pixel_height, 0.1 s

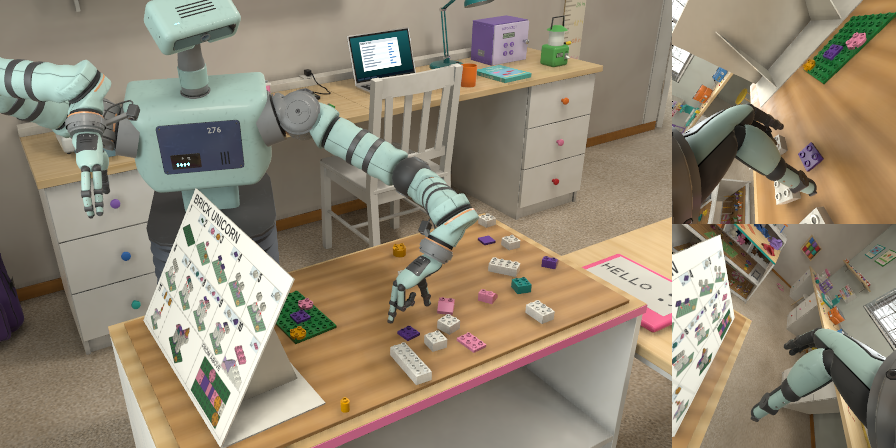R -425 465 1055, 0 100 -3, 15 -3 -99, 81, tips 13 -10 103, 18 89 104, 3 89 105. L 112 731 1078, -2 100 -2, 81 2 59, 57, tips 13 9 103, 13 -84 105, 5 -37 63. Base. Camera 797, -2 45 89, 100 4 0

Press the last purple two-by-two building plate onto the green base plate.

R100198332t500500500 L408309066500500500502t500501500i500495498m500500499 B500500500
